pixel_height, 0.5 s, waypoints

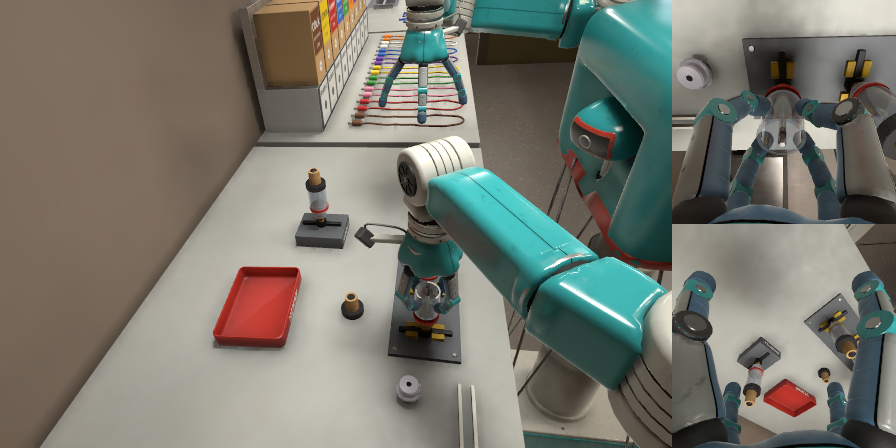R 129 308 726, 0 100 0, -16 0 -99, 126, tips 0 -73 123, 72 0 123, 0 72 123, -72 0 123. L 88 466 395, 0 100 0, -54 0 84, 31, tips 0 21 123, 24 0 123, 0 -23 123, -21 0 123. Base. Camera 564, -6 63 78, 99 10 0

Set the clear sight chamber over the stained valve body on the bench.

R421099256 L427290107500500500485t500483492i476500488m502525487r522500488 B500500500
